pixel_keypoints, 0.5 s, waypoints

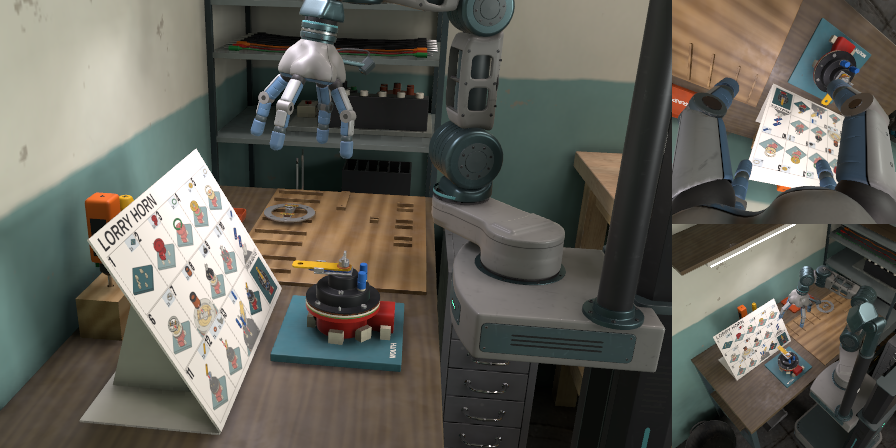R -59 -148 1165, -18 95 25, -40 16 -90, 153, tips 0 -87 158, 85 0 159, 0 85 159, -85 0 159. Base. Camera 582, 2 -93 -36

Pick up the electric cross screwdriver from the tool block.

R457253483471369464401350493t500509499i494500498m500494498r506500498 B500500500
